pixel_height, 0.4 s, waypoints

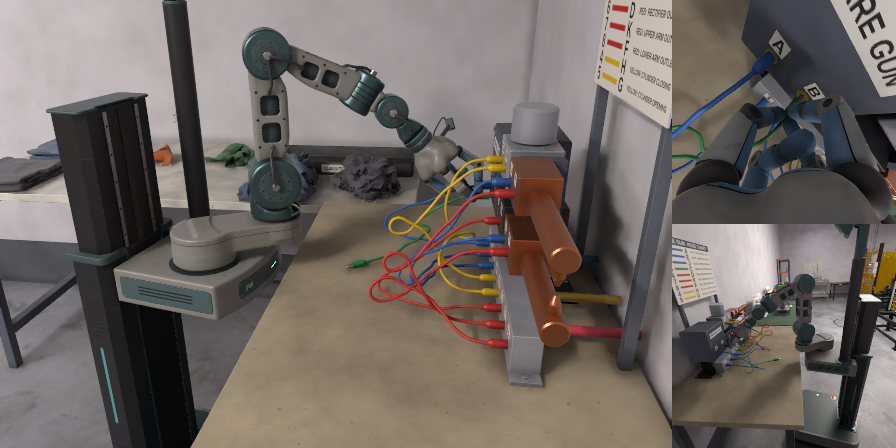R 292 437 1229, 69 72 -4, -6 0 -100, 3, tips 0 -10 159, 20 0 155, 0 11 157, 23 0 98. Base. Camera 601, -1 38 93, 100 2 0

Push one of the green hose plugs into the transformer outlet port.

R471192165500502500497t500510495i499500500m500490495r500500501 B500500500
